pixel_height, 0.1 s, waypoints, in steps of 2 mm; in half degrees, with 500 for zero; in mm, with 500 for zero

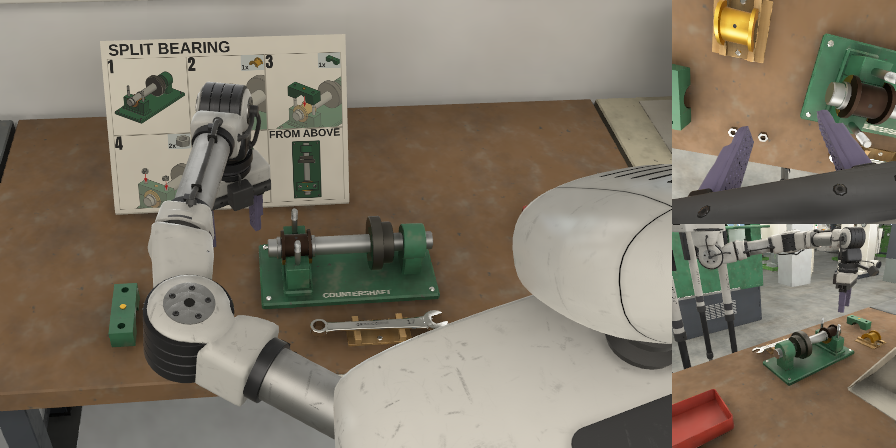R -130 886 932, 0 100 0, 85 0 52, 65. Camera 1908, 2 68 73, 100 -3 0

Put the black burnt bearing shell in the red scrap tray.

R243225512500510500501
